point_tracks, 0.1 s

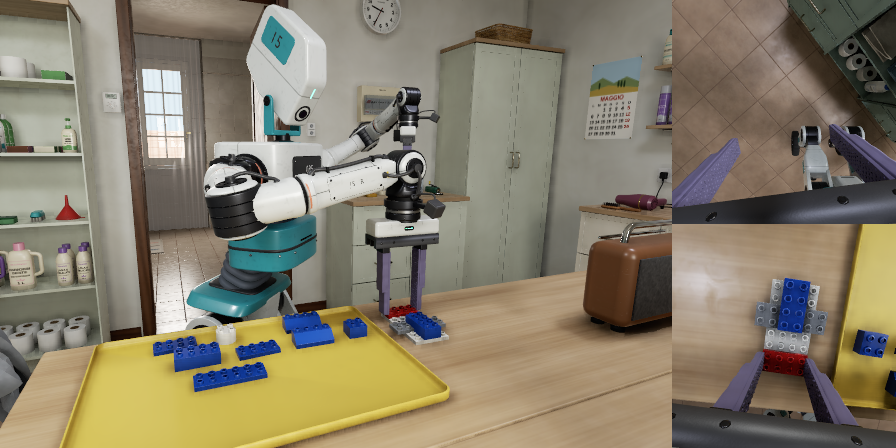R 122 153 777, 0 98 17, -94 6 -34, 57. L 230 -147 1340, 0 98 17, -17 17 -97, 128. Base. Camera 315, 1 -98 -18
0: (401.0, 241.8, 0.756)
1: (416.7, 301.0, 0.790)
2: (381.0, 306.2, 0.764)
10: (406.5, 140.9, 1.320)
11: (405.2, 179.8, 1.269)
12: (405.2, 176.9, 1.412)
base: (0.000, 0.000, 0.000)

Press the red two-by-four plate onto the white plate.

0: (401.0, 250.7, 0.758)
1: (414.1, 309.5, 0.791)
2: (383.3, 314.2, 0.768)
10: (407.2, 141.0, 1.318)
11: (405.8, 180.0, 1.267)
12: (405.7, 177.0, 1.411)
